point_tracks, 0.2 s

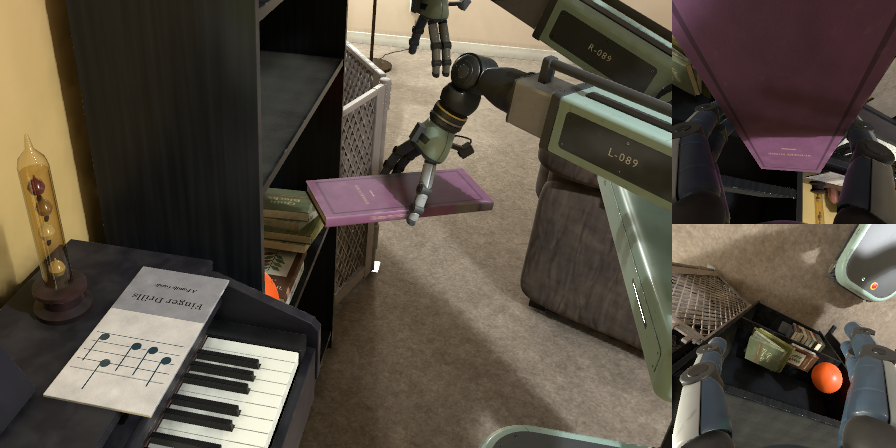R 196 -359 1471, -4 85 53, 31 52 -80, 126, tips 0 -75 146, 12 74 147, -12 74 147. L 115 -57 1214, -45 76 47, 20 60 -77, 123, tips 0 77 144, 12 -66 147, -12 -61 147. Camera 954, 4 -85 -53
0: (432.1, 1.1, 1.407)
1: (412.0, 47.0, 1.529)
2: (440.2, 68.9, 1.413)
3: (0.000, -0.075, 0.146)
4: (0.012, 0.074, 0.147)
5: (-0.012, 0.074, 0.147)
10: (434.2, 136.1, 1.158)
11: (411.0, 214.7, 1.159)
12: (388.7, 169.6, 1.270)
13: (0.000, 0.077, 0.144)
14: (0.012, -0.066, 0.147)
15: (-0.012, -0.061, 0.147)

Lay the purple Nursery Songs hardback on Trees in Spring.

0: (432.1, 1.0, 1.407)
1: (412.1, 47.0, 1.529)
2: (440.3, 68.8, 1.413)
10: (436.7, 132.1, 1.183)
11: (406.0, 203.9, 1.197)
12: (398.6, 164.5, 1.298)
13: (0.000, 0.065, 0.148)
15: (-0.012, -0.041, 0.149)
